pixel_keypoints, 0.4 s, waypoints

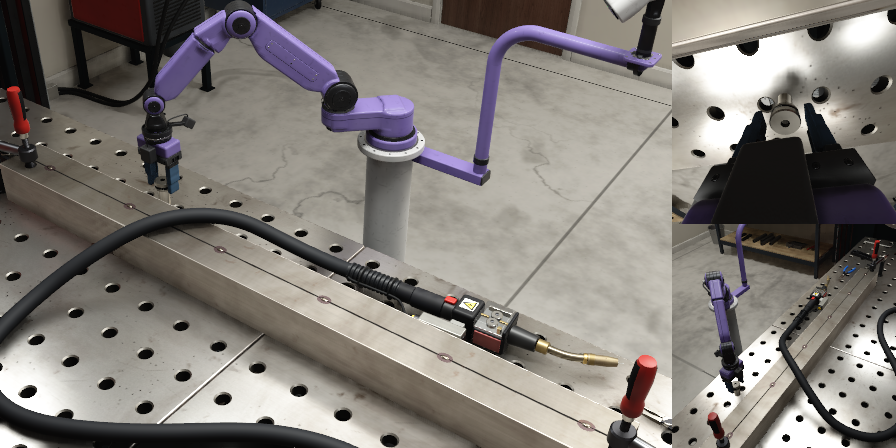R -413 -99 2068, -2 82 58, -81 -35 46, 56. Camera 1186, 2 -82 -58

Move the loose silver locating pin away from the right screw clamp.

R323372500333441505322433496
